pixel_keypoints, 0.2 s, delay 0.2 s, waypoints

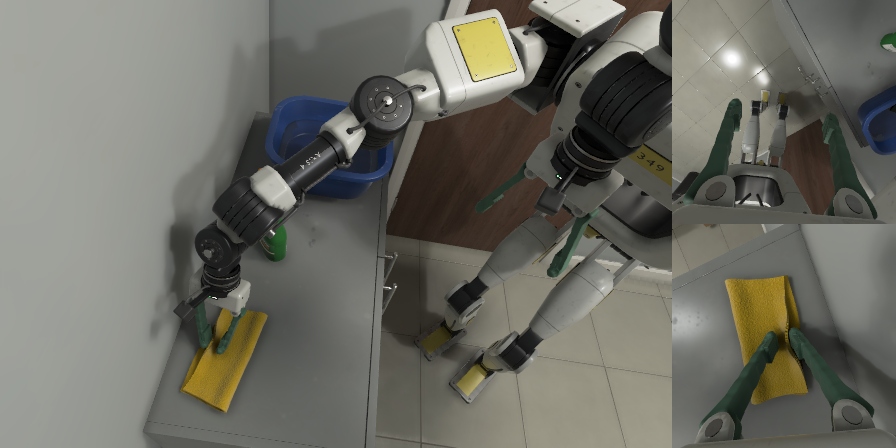R -239 232 833, -22 82 52, -94 -32 11, 18. L 280 16 640, -12 58 80, -62 -68 40, 124. Camera 861, 12 -58 -80

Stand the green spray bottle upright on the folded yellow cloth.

R387593474 L725436500
